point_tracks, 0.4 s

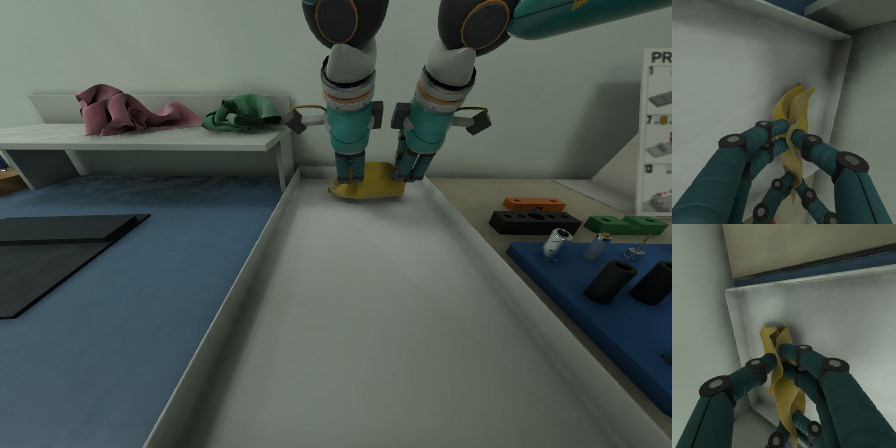R 119 -97 411, -4 40 91, -3 91 -40, 0, tips 0 -16 145, 12 2 146, -12 1 147. L 27 -92 397, 8 40 91, 3 -92 40, 0, tips 0 15 145, 12 -3 146, -12 -1 147. Base. Head 0 31. Camera 1056, 0 -85 -52
0: (427.2, 114.9, 0.301)
1: (399.2, 165.7, 0.415)
2: (400.2, 174.6, 0.407)
3: (0.000, -0.016, 0.145)
4: (0.012, 0.002, 0.146)
5: (-0.012, 0.001, 0.147)
10: (348.2, 113.7, 0.288)
11: (350.1, 166.4, 0.401)
12: (350.1, 175.7, 0.393)
13: (0.000, 0.015, 0.145)
14: (0.012, -0.003, 0.146)
15: (-0.012, -0.001, 0.147)
base: (0.000, 0.000, 0.000)
head: (0.000, 0.549)

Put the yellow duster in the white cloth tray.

0: (423.3, 134.5, 0.297)
1: (396.2, 176.6, 0.413)
2: (397.0, 186.2, 0.406)
3: (0.000, -0.002, 0.139)
4: (0.012, -0.007, 0.141)
5: (-0.012, -0.011, 0.141)
10: (343.6, 135.5, 0.282)
11: (346.4, 178.8, 0.398)
12: (346.3, 188.8, 0.391)
13: (0.000, 0.002, 0.139)
14: (0.012, 0.008, 0.141)
15: (-0.012, 0.011, 0.141)
head: (0.000, 0.546)
